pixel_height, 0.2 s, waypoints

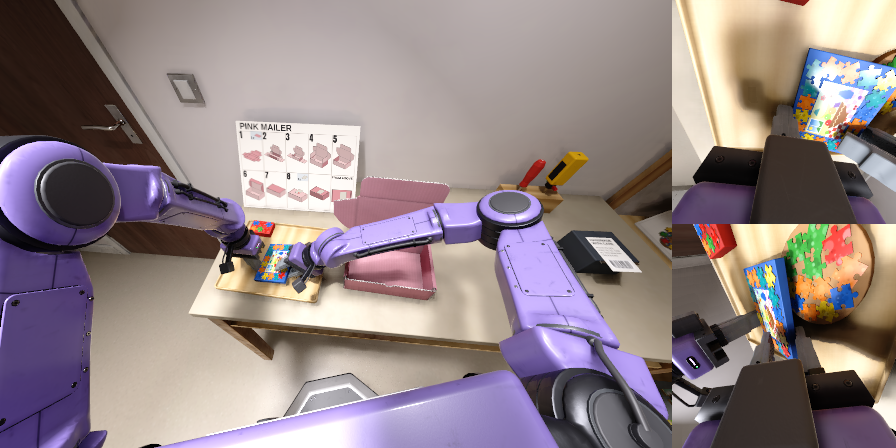R -145 579 316, -68 72 13, 71 70 -13, 33. L -241 598 341, 10 99 -2, 98 -10 -18, 0. Base. Camera 619, 0 77 64, 100 0 0

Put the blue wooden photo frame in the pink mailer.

R284267043500500502499 L255264021 B500500500
